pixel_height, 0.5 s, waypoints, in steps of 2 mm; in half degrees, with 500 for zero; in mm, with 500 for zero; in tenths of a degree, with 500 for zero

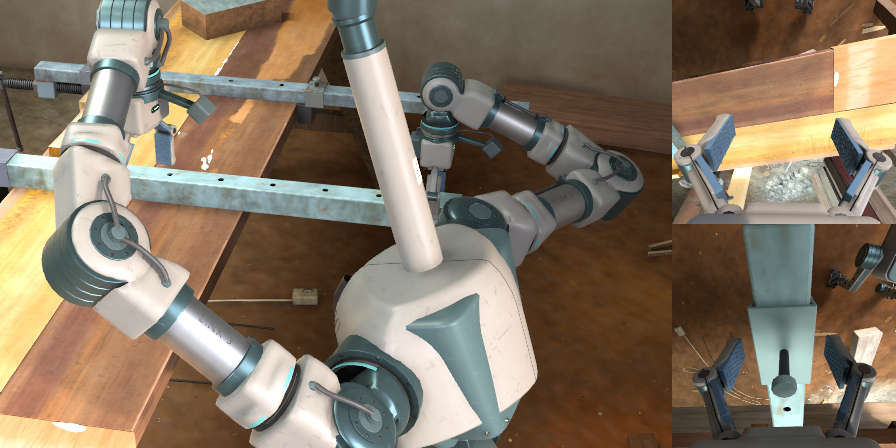R 179 979 1676, 0 100 0, -19 0 -98, 82. L -244 718 1279, 0 100 0, -40 0 -92, 96. Base. Camera 1825, 0 52 85, 100 -1 0

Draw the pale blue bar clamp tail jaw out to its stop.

R435155468504500524500 L143180553500500500500 B500500500
